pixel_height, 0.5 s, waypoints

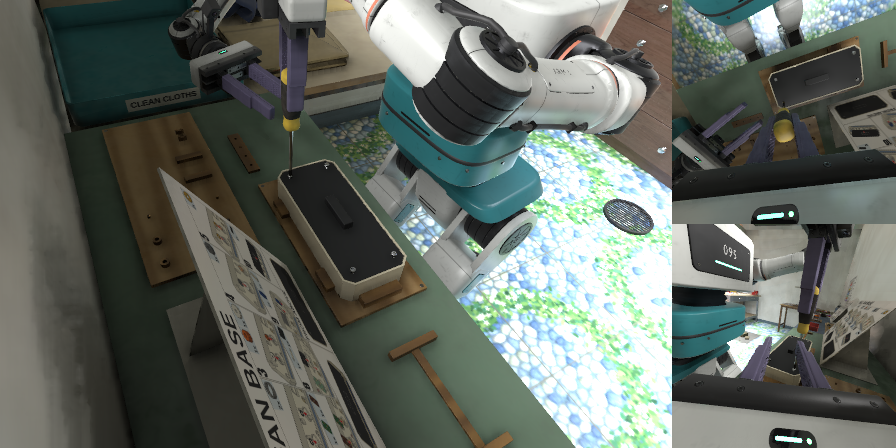R -59 439 668, 74 7 -67, -67 0 -74, 44. L -34 371 591, 0 100 -1, 32 0 -95, 29. Base. Camera 583, 7 74 67, 100 -9 0

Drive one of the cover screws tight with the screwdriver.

R279104144500500500499 L291093216500500500472 B500500500
